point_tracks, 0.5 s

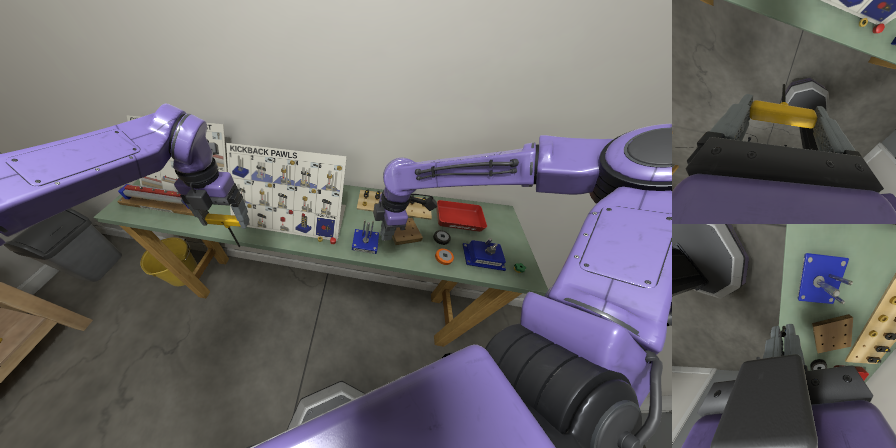R 146 30 671, 0 65 76, -9 -76 65, 8. L -259 -10 538, -1 65 76, 100 7 -5, 83. Base. Camera 691, 0 -65 -76
0: (393.0, 203.7, 0.580)
1: (386.4, 237.0, 0.662)
2: (384.2, 229.5, 0.680)
10: (201.7, 177.4, 0.447)
11: (245.3, 220.1, 0.536)
12: (202.4, 216.9, 0.541)
base: (0.000, 0.000, 0.000)

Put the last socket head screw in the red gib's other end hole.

0: (359.1, 190.0, 0.565)
1: (358.5, 223.5, 0.652)
2: (352.6, 220.3, 0.660)
10: (201.7, 177.3, 0.447)
11: (243.3, 219.9, 0.536)
12: (204.4, 217.0, 0.540)
